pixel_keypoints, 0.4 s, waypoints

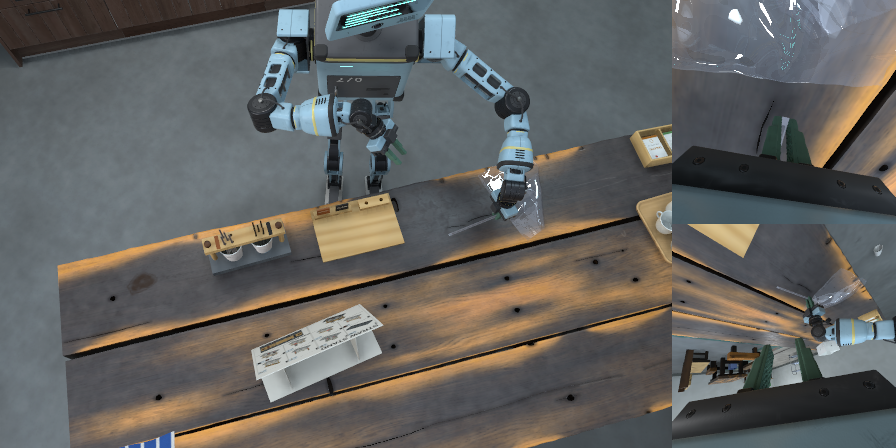R 207 -220 1810, 63 56 53, 43 -83 36, 32. L 615 -34 2129, 0 40 92, 39 84 -37, 9. Base. Camera 2741, 0 -40 -92

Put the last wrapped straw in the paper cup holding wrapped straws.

R546366503 L649443497635479485633473484
